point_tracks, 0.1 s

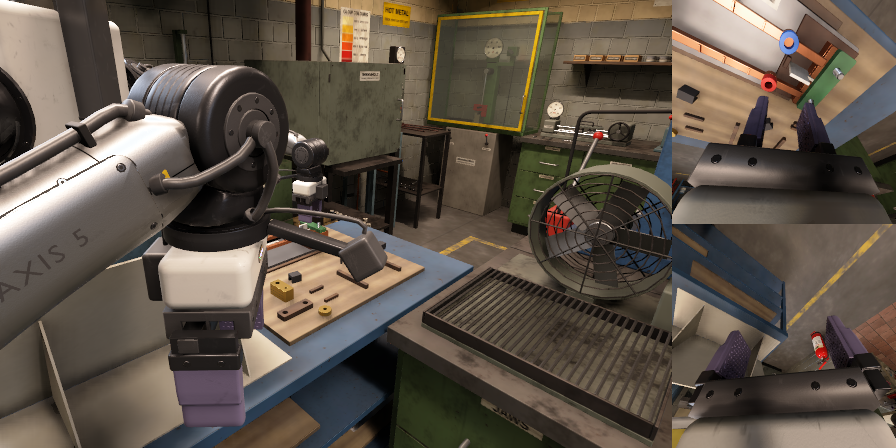R -82 101 314, -3 93 37, 5 37 -93, 94. L -72 -25 1128, -2 93 37, 47 -32 83, 38. Base. Camera 510, 3 -93 -37
0: (216.2, 206.9, 0.270)
1: (241.1, 311.6, 0.367)
2: (211.5, 412.4, 0.261)
10: (309.0, 171.9, 1.083)
11: (314.3, 211.0, 1.152)
12: (303.4, 217.3, 1.104)
base: (0.000, 0.000, 0.000)

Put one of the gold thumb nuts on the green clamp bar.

0: (216.1, 206.9, 0.270)
1: (241.1, 311.5, 0.367)
2: (211.5, 412.4, 0.261)
10: (310.1, 175.6, 1.054)
11: (314.2, 215.3, 1.124)
12: (305.7, 222.4, 1.073)
